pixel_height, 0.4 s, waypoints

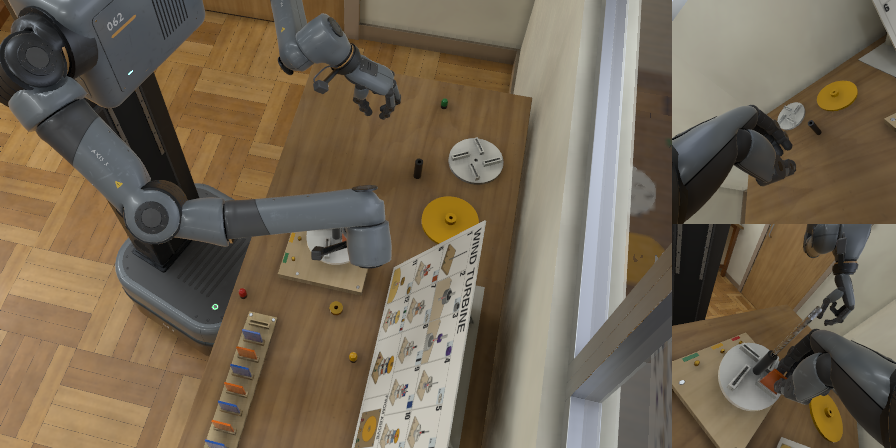R 7 1219 673, -2 99 10, -5 -10 99, 2, tips 16 38 123, 24 57 125, 6 56 125, -14 43 56. L 59 1181 949, 3 100 0, -100 3 9, 14, tips 17 -32 123, 25 -62 124, 6 -63 124, -13 -40 67. Base. Camera 1337, -2 87 49, 100 2 0

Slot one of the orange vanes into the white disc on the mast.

R352232118500500500511t500493500i500505500m500505500r500499505 L375110156500500500501t500501500i500500501m500500500r500500500
